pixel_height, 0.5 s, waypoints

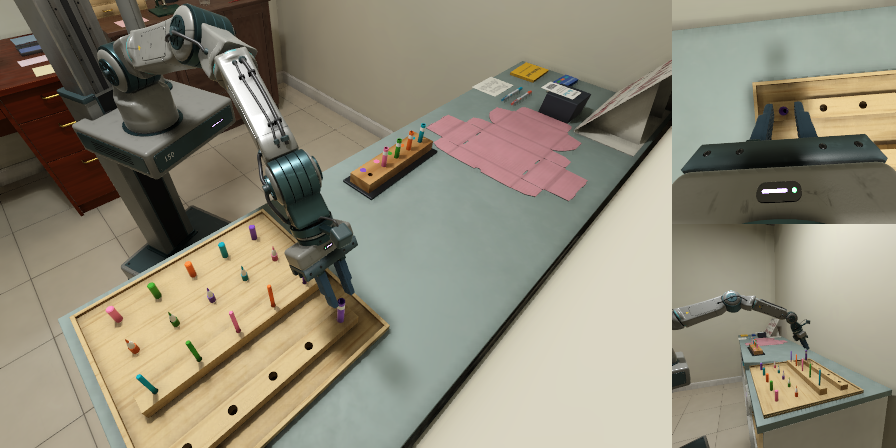R 16 533 325, 33 88 -35, -73 0 -68, 28. Camera 657, 1 73 68, 100 -2 0

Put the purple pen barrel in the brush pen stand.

R341303088
